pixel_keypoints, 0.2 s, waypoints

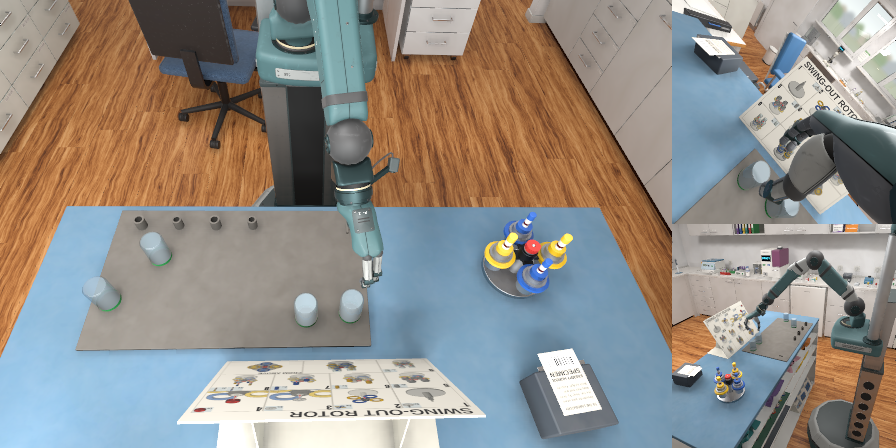R 53 72 764, -3 57 82, 22 81 -55, 61, tips 15 9 124, 21 85 126, 4 84 126. Base. Camera 862, 4 -56 -83

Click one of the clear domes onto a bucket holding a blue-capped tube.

R503517488498544488503596490t500501500i500500500m500500500 B500500501
